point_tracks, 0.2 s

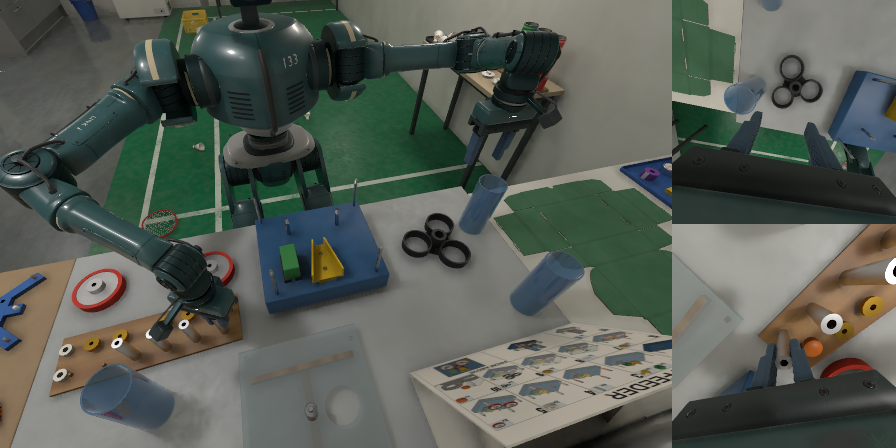R -253 206 648, -1 65 76, -97 -18 14, 19. L 325 -150 663, -1 65 76, -97 19 -18, 60. Base. Camera 693, 1 -65 -76
0: (198.3, 292.4, 0.557)
1: (225.3, 321.1, 0.645)
2: (208.7, 317.0, 0.650)
10: (507.1, 102.6, 0.572)
11: (466.8, 157.5, 0.656)
12: (498.8, 152.2, 0.670)
base: (0.000, 0.000, 0.000)

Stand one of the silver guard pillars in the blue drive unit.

0: (197.9, 291.7, 0.555)
1: (221.0, 319.7, 0.644)
2: (212.4, 317.5, 0.647)
10: (507.0, 102.7, 0.572)
11: (466.7, 157.6, 0.656)
12: (498.7, 152.3, 0.670)
